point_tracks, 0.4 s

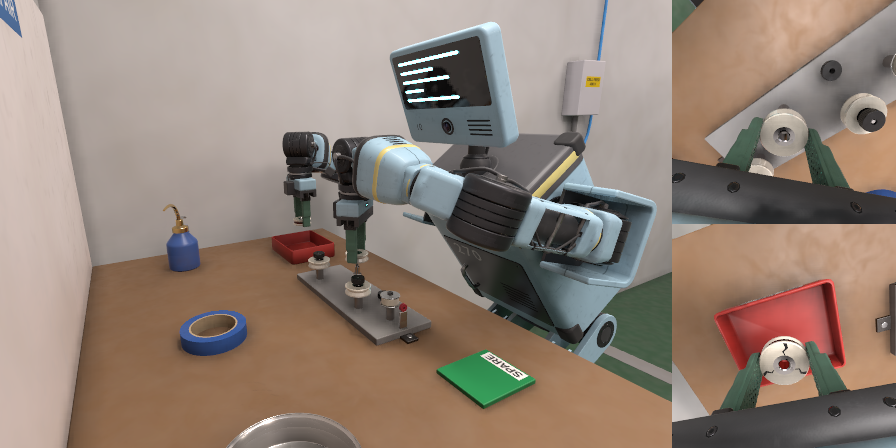R -93 -11 1123, 3 97 25, 42 22 -88, 48. L 44 62 856, 3 97 26, -34 25 -90, 48. Base. Camera 1223, -3 -97 -26
0: (299.5, 176.7, 1.093)
1: (297.6, 216.8, 1.153)
2: (306.1, 221.8, 1.093)
10: (354.4, 196.9, 0.825)
11: (350.6, 257.3, 0.825)
12: (360.0, 247.1, 0.886)
base: (0.000, 0.000, 0.000)

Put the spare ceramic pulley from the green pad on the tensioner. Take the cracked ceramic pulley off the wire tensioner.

0: (299.5, 176.5, 1.093)
1: (297.9, 216.9, 1.151)
2: (305.8, 221.5, 1.095)
10: (354.5, 201.7, 0.827)
11: (350.9, 261.4, 0.830)
12: (359.7, 251.8, 0.887)
